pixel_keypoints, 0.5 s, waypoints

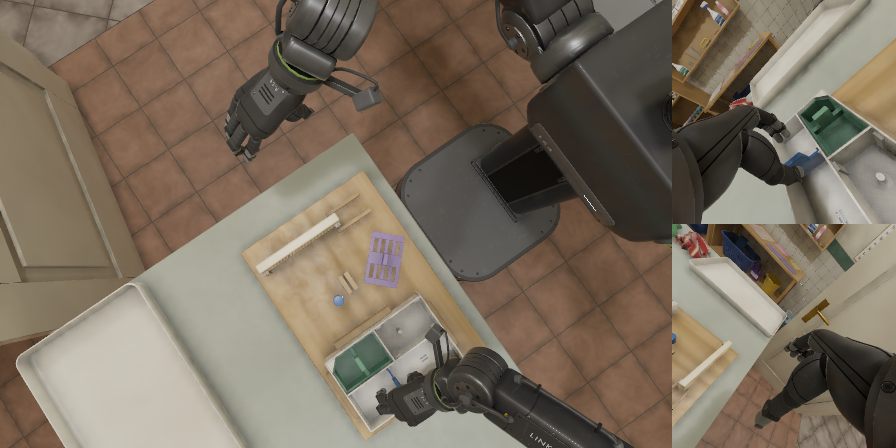R -77 -118 620, 0 9 100, -82 57 -5, 81, tips 13 -10 103, 18 89 104, 3 90 105, -11 90 102, -24 88 86. L 109 284 830, -2 13 99, 82 -56 9, 42, tips 13 -12 105, 20 -66 105, 6 -67 105, -8 -34 55, -18 -32 50. Base. Camera 963, 0 -9 -100

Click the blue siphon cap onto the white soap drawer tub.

R425316501 L512643516523619513497646516t500500500m500500500r500500500l500500500 B500500500
